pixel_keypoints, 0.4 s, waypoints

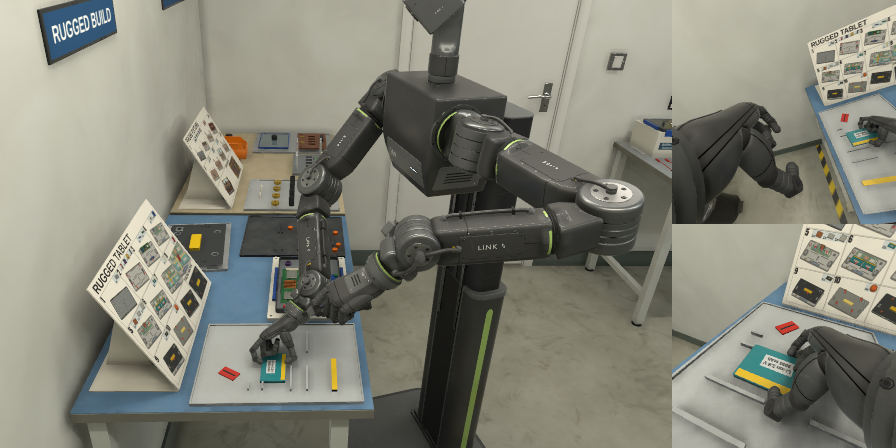R -143 324 1255, 1 100 -9, -100 0 -6, 32, tips 14 9 92, 13 70 92, 6 37 57, -8 34 51, -18 33 47. L 7 155 944, -13 71 70, 95 -11 28, 30, tips 13 -10 91, 13 -69 91, 6 -36 62, -8 -34 56, -18 -32 50. Base. Camera 875, 3 -89 -46

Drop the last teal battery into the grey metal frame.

R438626497446704496429705497t500516497i502483495m500500496r500500497l500501497 L513565500518629501487636499t500499500i500500500m500500500r500500500l500500500 B500500500
